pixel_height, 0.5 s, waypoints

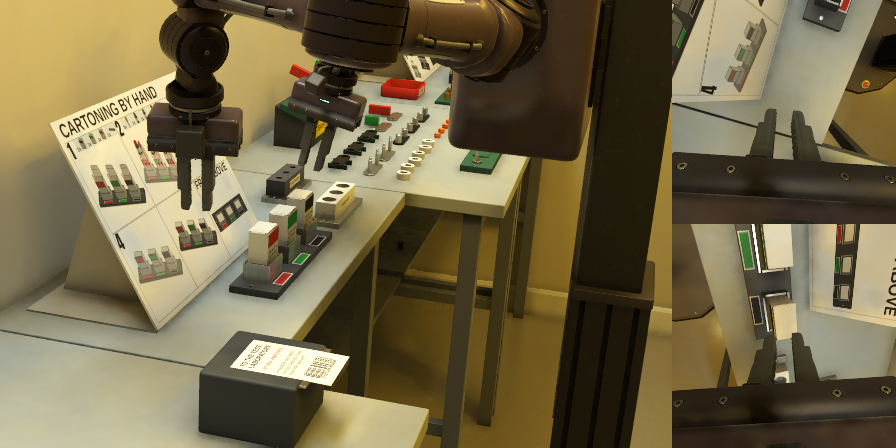R -12 467 1692, -21 98 6, -94 -22 26, 16. L -152 427 1334, 1 98 17, 100 0 -5, 15. Base. Camera 612, 2 32 95, 100 -6 0

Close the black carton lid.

R313122202493500476538 L196198185500500500500 B500500500
